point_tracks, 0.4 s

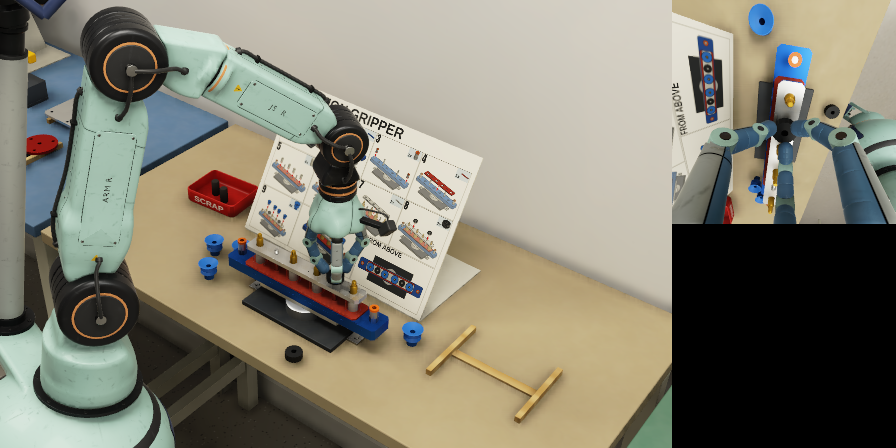R -1 74 1609, -2 82 58, -86 28 -43, 21, tips 0 -18 146, 16 8 145, -15 11 146. Base. Camera 1966, 2 -82 -58
0: (336.3, 207.4, 1.540)
1: (345.2, 264.3, 1.618)
2: (323.7, 271.7, 1.601)
3: (0.000, -0.018, 0.146)
4: (0.016, 0.008, 0.145)
5: (-0.015, 0.011, 0.146)
base: (0.000, 0.000, 0.000)

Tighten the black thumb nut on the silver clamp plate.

0: (337.3, 205.4, 1.537)
1: (341.6, 258.9, 1.623)
2: (328.5, 273.3, 1.590)
3: (0.000, -0.021, 0.146)
4: (0.018, 0.009, 0.145)
5: (-0.018, 0.012, 0.146)
